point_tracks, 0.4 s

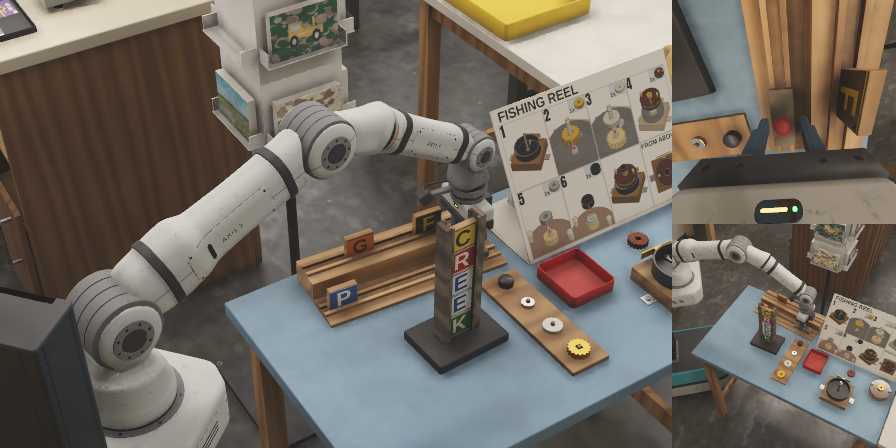R 241 42 2095, 3 78 62, -44 -55 71, 43. Base. Camera 2177, -3 -78 -63
0: (466.5, 194.2, 2.021)
1: (472.7, 255.0, 2.073)
2: (455.2, 236.1, 2.118)
base: (0.000, 0.000, 0.000)

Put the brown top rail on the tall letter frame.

0: (466.5, 194.1, 2.021)
1: (467.1, 248.8, 2.087)
2: (460.7, 241.9, 2.104)
